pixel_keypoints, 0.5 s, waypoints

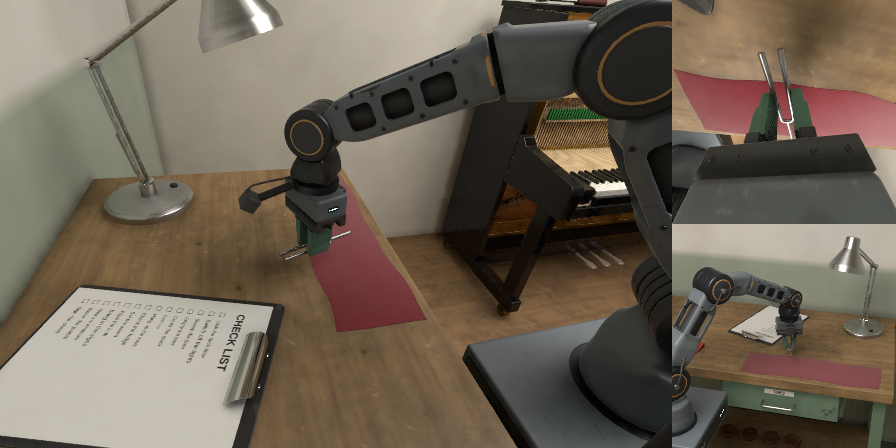R -37 28 596, -6 83 55, -58 -48 66, 21. Camera 412, 6 -83 -55

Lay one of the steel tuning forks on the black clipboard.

R358504219380627259363608249
